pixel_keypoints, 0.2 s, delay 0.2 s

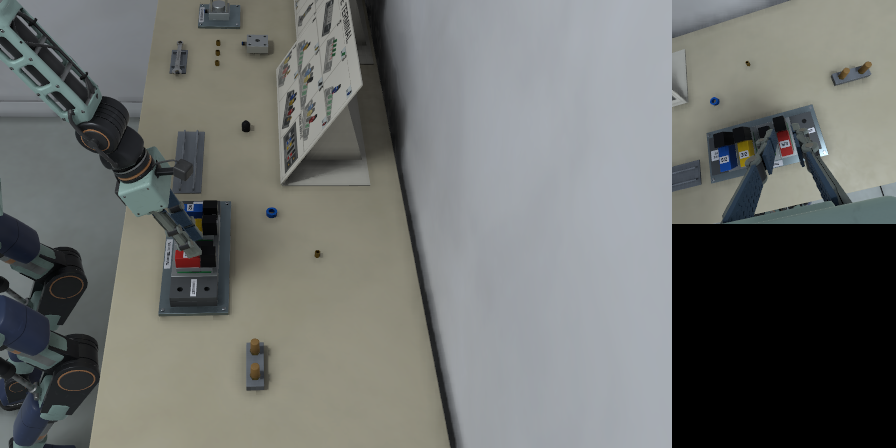R -257 27 1404, 35 64 69, 7 71 -70, 27. Camera 1157, 7 -70 -71

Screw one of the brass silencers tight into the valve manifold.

R353487465378540472376574468
